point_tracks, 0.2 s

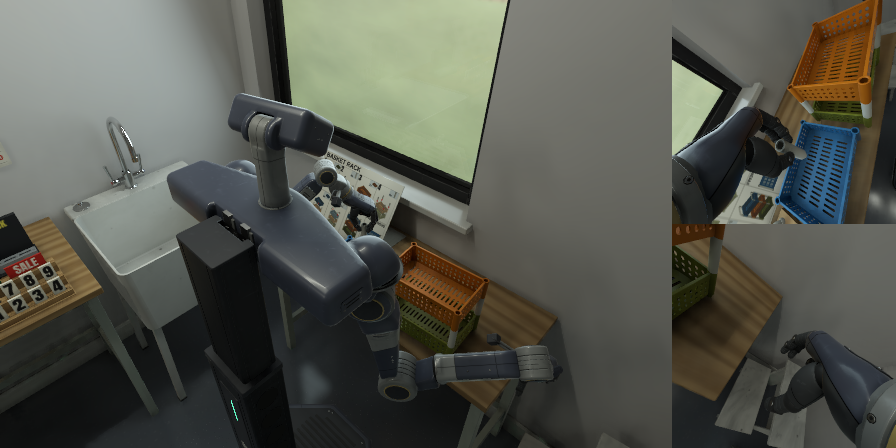R 493 399 1101, 3 79 62, 72 -45 54, 76, tips 15 1 125, 24 92 126, 6 92 125, -10 40 66, -21 39 59. L 90 13 1405, 4 79 62, -100 5 -1, 11, tips 15 -35 123, 24 -61 125, 5 -60 125, -10 -42 56, -22 -42 51. Base. Camera 1138, -3 -79 -62
0: (539.6, 350.5, 1.027)
1: (518.1, 391.0, 1.075)
2: (535.9, 367.1, 1.126)
3: (0.015, 0.001, 0.125)
4: (0.024, 0.092, 0.126)
5: (0.006, 0.092, 0.125)
6: (-0.010, 0.040, 0.066)
7: (-0.021, 0.039, 0.059)
10: (362.5, 196.6, 1.331)
11: (357.7, 227.1, 1.405)
12: (367.1, 226.6, 1.405)
13: (0.015, -0.035, 0.123)
14: (0.024, -0.061, 0.125)
15: (0.005, -0.060, 0.125)
16: (-0.010, -0.042, 0.056)
17: (-0.022, -0.042, 0.051)
base: (0.000, 0.000, 0.000)

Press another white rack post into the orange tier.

0: (539.6, 350.6, 1.027)
1: (518.1, 391.0, 1.075)
2: (535.8, 367.1, 1.126)
6: (-0.010, 0.041, 0.067)
7: (-0.021, 0.039, 0.060)
10: (376.6, 196.0, 1.295)
11: (372.9, 227.1, 1.369)
12: (379.2, 226.8, 1.369)
13: (0.016, -0.051, 0.118)
14: (0.023, -0.053, 0.122)
15: (0.005, -0.051, 0.121)
16: (-0.011, -0.042, 0.057)
17: (-0.021, -0.041, 0.052)
